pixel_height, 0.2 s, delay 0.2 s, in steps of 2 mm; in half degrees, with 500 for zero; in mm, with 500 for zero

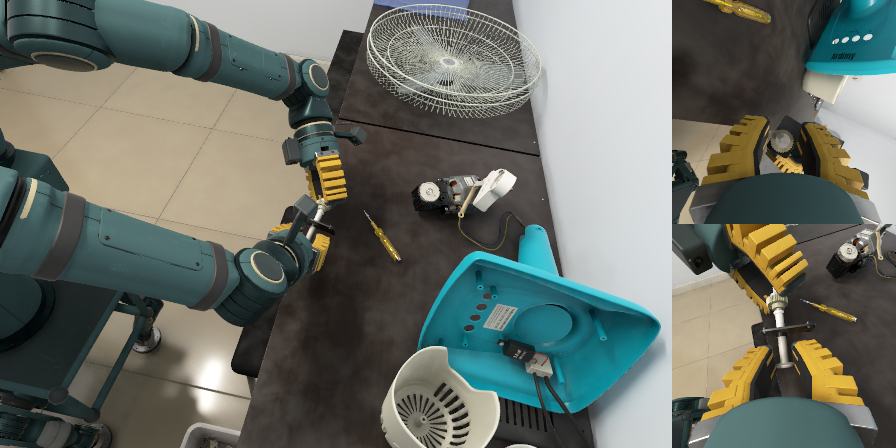R -5 524 372, 31 58 76, 92 1 -38, 19. L 29 502 442, 27 54 -80, 25 -84 -48, 32. Camera 1375, 6 79 61, 100 -8 0

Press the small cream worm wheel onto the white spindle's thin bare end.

R307241426500502501493 L328193439500500500512
